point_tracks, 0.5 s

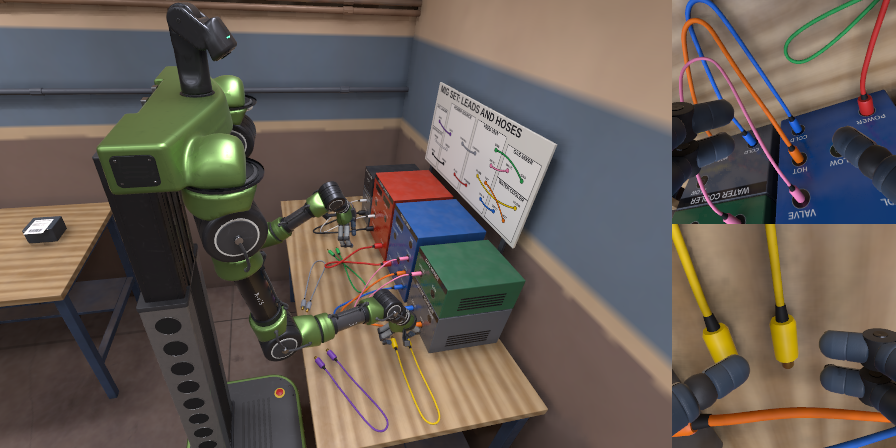R 209 402 1235, -6 72 69, -99 4 -14, 40, tips 0 -29 130, 12 28 131, -12 28 131. L 57 60 1340, 22 85 48, 31 -52 80, 60, tips 0 39 137, 12 -38 138, -12 -38 138. Base. Camera 1061, 4 -83 -56
0: (401.9, 320.3, 1.152)
1: (403.6, 338.1, 1.239)
2: (386.9, 339.6, 1.230)
3: (0.000, -0.029, 0.130)
4: (0.012, 0.028, 0.131)
5: (-0.012, 0.028, 0.131)
10: (343.4, 211.5, 1.283)
11: (352.9, 233.2, 1.372)
12: (347.2, 245.1, 1.309)
13: (0.000, 0.039, 0.137)
14: (0.012, -0.038, 0.138)
15: (-0.012, -0.038, 0.138)
base: (0.000, 0.000, 0.000)

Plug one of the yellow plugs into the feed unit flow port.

0: (401.1, 321.8, 1.162)
1: (401.8, 339.6, 1.247)
2: (387.2, 341.0, 1.240)
3: (0.000, -0.023, 0.128)
4: (0.012, 0.024, 0.130)
5: (-0.012, 0.024, 0.130)
10: (343.4, 211.4, 1.283)
11: (352.9, 233.2, 1.372)
12: (347.2, 245.1, 1.309)
13: (0.000, 0.038, 0.137)
14: (0.012, -0.037, 0.138)
15: (-0.012, -0.037, 0.138)
